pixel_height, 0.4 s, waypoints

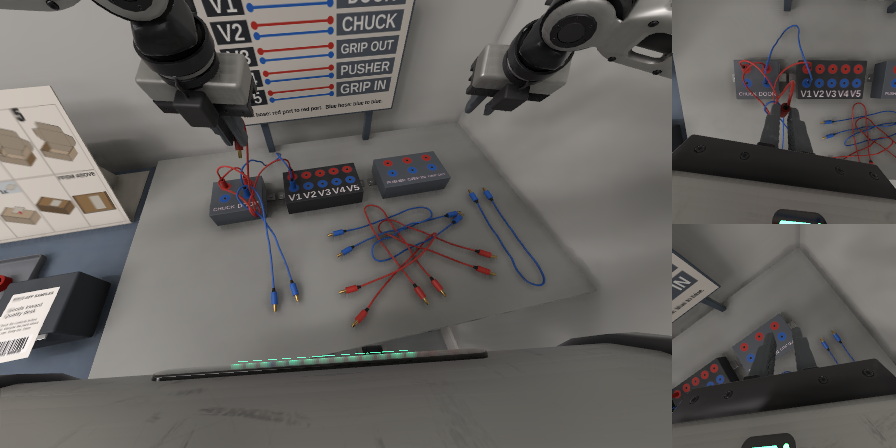R 274 237 417, 12 82 56, 98 0 -20, 24. L -162 227 312, -3 95 30, 100 4 -2, 12. Base. Head -3 57. Camera 465, 0 84 54, 100 0 0

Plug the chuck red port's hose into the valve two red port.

R480106227500500500500 L290126215536468502488 B500500500 E500499
